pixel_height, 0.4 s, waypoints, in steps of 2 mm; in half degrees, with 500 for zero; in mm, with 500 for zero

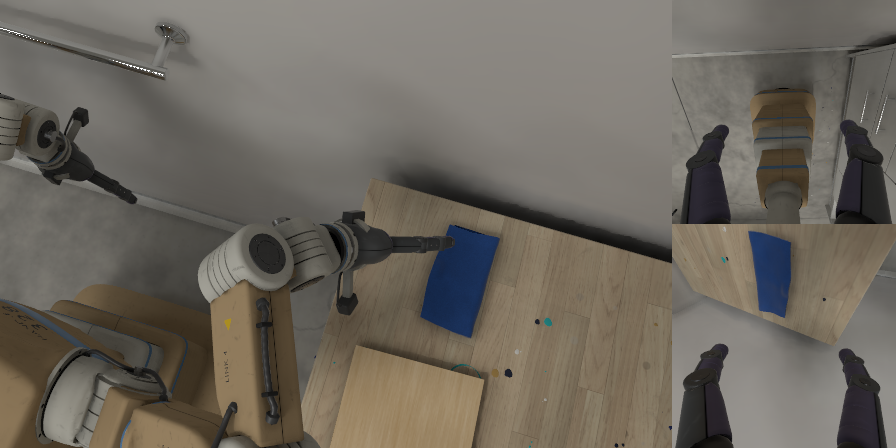R 86 830 230, 55 78 32, -84 47 28, 126, tips 0 -74 146, 0 74 147. L -421 1007 365, 0 100 0, 96 0 -29, 126, tips 0 75 146, 0 -74 147. Camera 1905, 0 96 28, 100 0 0

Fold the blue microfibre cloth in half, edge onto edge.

done
